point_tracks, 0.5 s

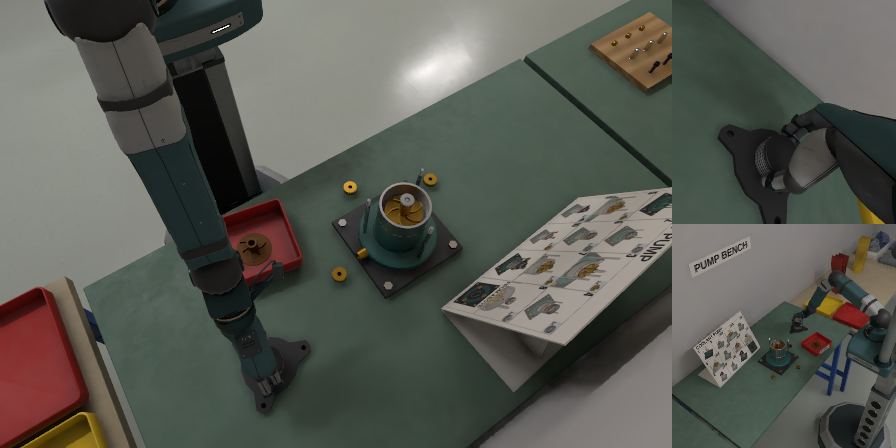R -124 250 777, 0 45 89, 34 84 -42, 48, tips 15 14 124, 24 78 126, 6 78 125. Base. Camera 837, 0 -45 -89
0: (255.1, 349.2, 0.669)
1: (261.1, 343.7, 0.791)
2: (271.2, 380.7, 0.762)
3: (0.015, 0.014, 0.124)
4: (0.024, 0.078, 0.126)
5: (0.006, 0.078, 0.125)
base: (0.000, 0.000, 0.000)

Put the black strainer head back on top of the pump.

0: (255.1, 343.2, 0.648)
1: (262.1, 342.4, 0.766)
2: (270.6, 372.1, 0.743)
3: (0.017, 0.047, 0.116)
4: (0.022, 0.061, 0.123)
5: (0.006, 0.062, 0.121)
